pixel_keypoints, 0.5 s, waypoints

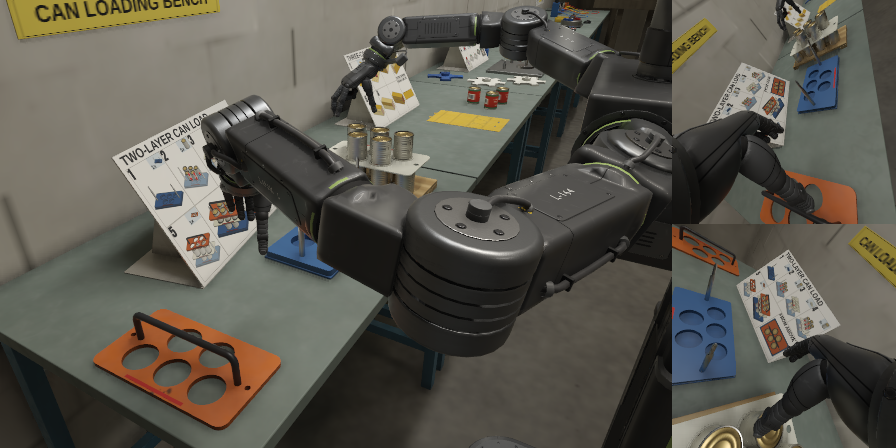R 49 -285 1219, 0 87 49, -96 14 -24, 81, tips 13 -11 103, 20 89 104, 5 89 105, -8 34 56, -18 33 50. L -110 8 700, 1 87 49, 22 48 -85, 81, tips 13 10 103, 18 -89 104, 3 -90 105, -11 -90 102, -24 -88 86. Base. Camera 587, -1 -87 -49

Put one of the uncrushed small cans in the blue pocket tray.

R519257507537328506499333506t500500500m500500500r500500501l500500501 L418386509428529508422479507 B557404492
